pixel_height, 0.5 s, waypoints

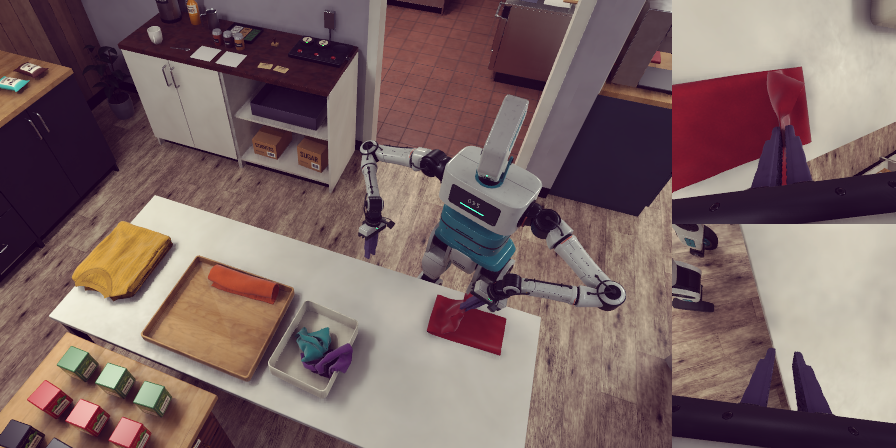R 140 1650 1199, -4 97 -25, -69 -20 -70, 26. L 494 1606 909, -42 89 16, -83 -45 33, 6. Base. Camera 1721, 0 77 64, 100 1 0

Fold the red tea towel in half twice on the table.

R369253071500500500500 L484318073508501519499 B500500500
